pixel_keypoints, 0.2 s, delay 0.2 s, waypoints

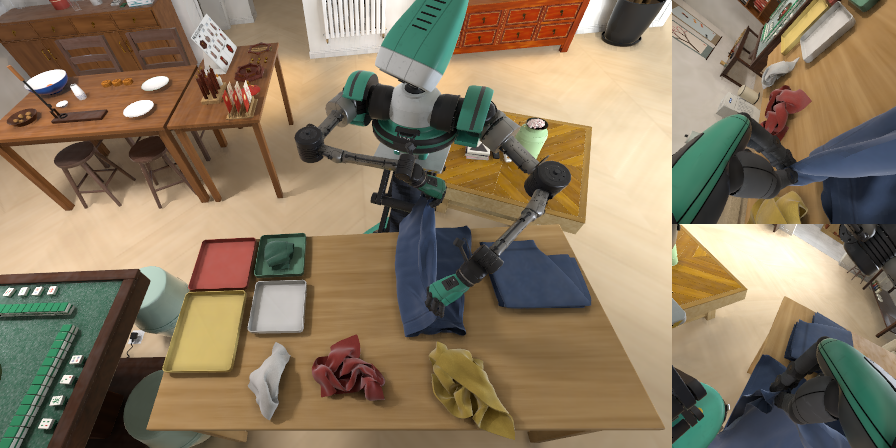R 336 -96 1151, 11 45 88, 99 2 -13, 0, tips 12 43 124, 23 51 126, 8 55 128, -12 47 122, -27 49 109. L 302 251 997, -2 76 64, 97 -15 21, 0, tips 16 -40 125, 22 -52 126, 7 -51 127, -12 -47 122, -28 -48 109. Base. Camera 1108, -9 -61 -79

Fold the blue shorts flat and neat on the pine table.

R609435514601463512606464512t507533482i496477490m497484492r500500500l500501500 L613584508607621508601623508t504462480i497520490m497514493r500499500l500499500 B500500500
